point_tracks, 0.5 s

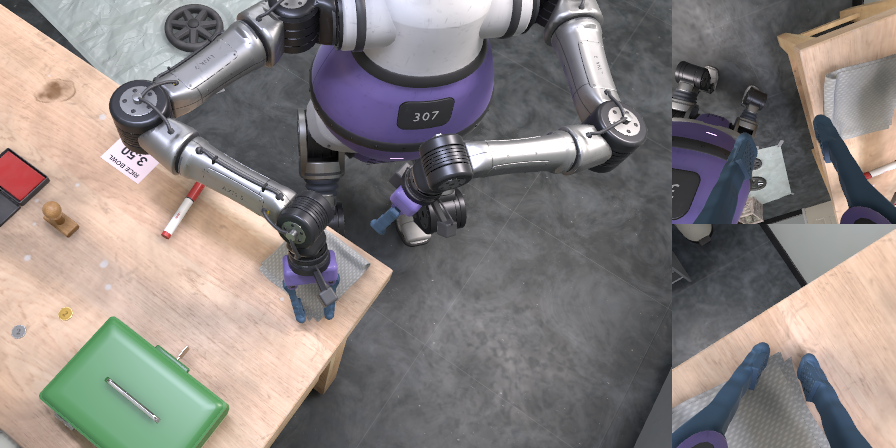R -38 152 1115, 5 76 65, -99 11 -6, 33. L 102 -23 1139, -30 33 90, -62 65 -44, 64. Camera 1108, 6 -43 -90
0: (308.3, 260.1, 1.037)
1: (328.4, 307.7, 1.116)
2: (298.5, 311.4, 1.113)
10: (419.8, 184.6, 1.031)
11: (378.1, 225.3, 1.121)
12: (405.2, 195.5, 1.158)

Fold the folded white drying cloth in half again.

0: (305.5, 256.7, 1.010)
1: (326.6, 305.7, 1.089)
2: (295.2, 309.5, 1.086)
10: (419.7, 184.7, 1.032)
11: (378.0, 225.4, 1.121)
12: (405.1, 195.5, 1.158)
